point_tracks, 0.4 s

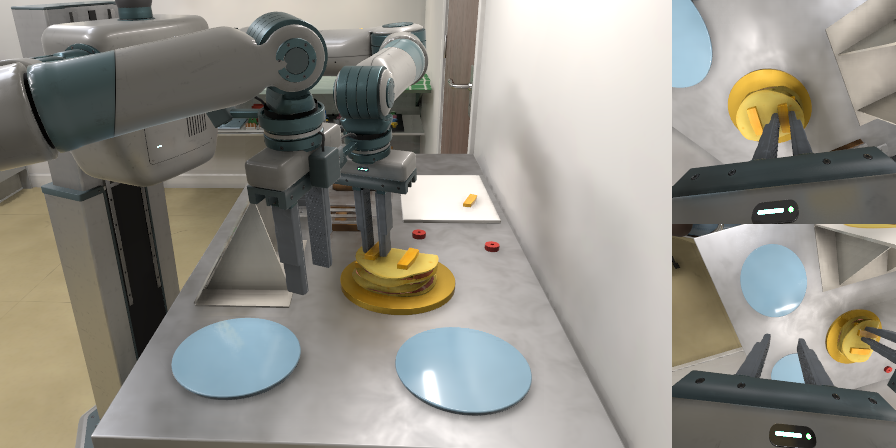R -32 55 685, 7 87 49, 46 -47 76, 50. L 66 35 918, 11 84 54, -89 -17 43, 18. Camera 478, -2 -91 -41
0: (298.4, 178.7, 0.627)
1: (294.1, 284.2, 0.659)
2: (322.5, 253.7, 0.712)
10: (370.3, 179.4, 0.853)
11: (365.0, 242.1, 0.926)
12: (386.5, 246.4, 0.910)

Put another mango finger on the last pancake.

0: (298.3, 178.8, 0.627)
1: (294.0, 284.3, 0.659)
2: (322.4, 253.8, 0.712)
10: (370.5, 181.0, 0.855)
11: (366.4, 243.7, 0.927)
12: (385.2, 247.4, 0.912)
